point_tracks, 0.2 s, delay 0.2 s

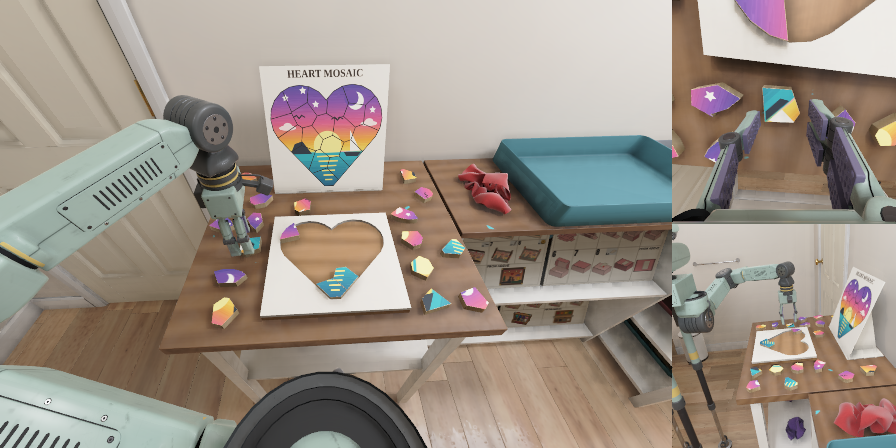R -198 27 558, 0 70 71, 16 70 -69, 52. Base. Head -5 46. Camera 1317, 0 -70 -72
0: (224.4, 191.1, 0.472)
1: (242.7, 223.8, 0.583)
2: (239.9, 248.8, 0.533)
base: (0.000, 0.000, 0.000)
head: (-0.091, 0.800)

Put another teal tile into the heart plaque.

0: (226.1, 192.7, 0.477)
1: (243.6, 224.8, 0.587)
2: (241.0, 249.6, 0.538)
head: (-0.093, 0.800)
